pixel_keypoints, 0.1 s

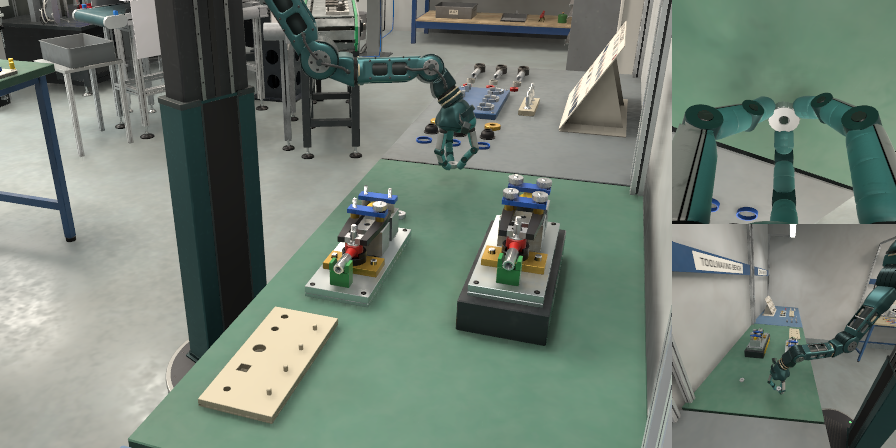R 293 -153 1807, 2 90 43, -92 -15 36, 20, tips 0 -18 152, 15 9 152, -17 10 151. Base. Camera 699, -2 -90 -43

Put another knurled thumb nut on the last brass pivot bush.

R618336499620406500611404497t500520490i476486484m524485484 B500500500
